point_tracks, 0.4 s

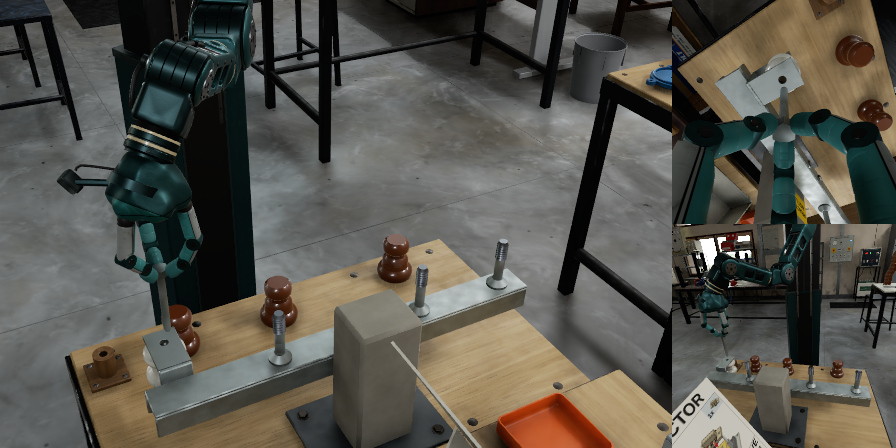R -221 52 980, -2 82 57, 53 -48 70, 13, tips 0 -15 151, 13 7 151, -13 8 152. Base. Camera 878, 1 -83 -56
0: (146.6, 183.1, 0.912)
1: (148.8, 271.8, 0.969)
2: (167.2, 258.1, 0.992)
3: (0.000, -0.015, 0.151)
4: (0.013, 0.007, 0.151)
5: (-0.013, 0.008, 0.152)
base: (0.000, 0.000, 0.000)

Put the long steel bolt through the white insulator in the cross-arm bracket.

0: (145.6, 189.1, 0.917)
1: (151.7, 274.5, 0.978)
2: (162.8, 266.4, 0.992)
3: (0.000, -0.001, 0.144)
4: (-0.006, -0.003, 0.140)
5: (0.006, -0.003, 0.140)
